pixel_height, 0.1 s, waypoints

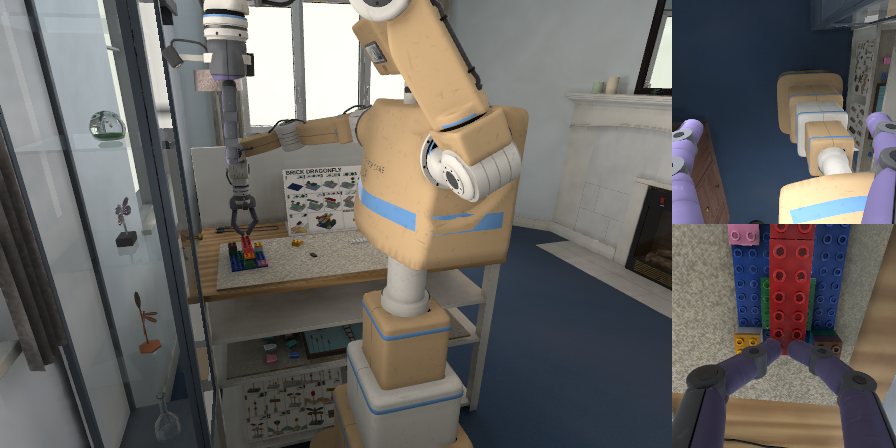R -342 529 1322, 0 100 0, -95 0 -31, 4, tips 0 -10 147, 0 10 147. L -160 95 592, -4 100 -1, -24 0 97, 126, tips 0 75 146, 0 -74 147. Base. Camera 641, 0 35 94, 100 1 0

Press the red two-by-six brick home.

R243233105500501501500i500500500 L231146545500500500500 B500500500
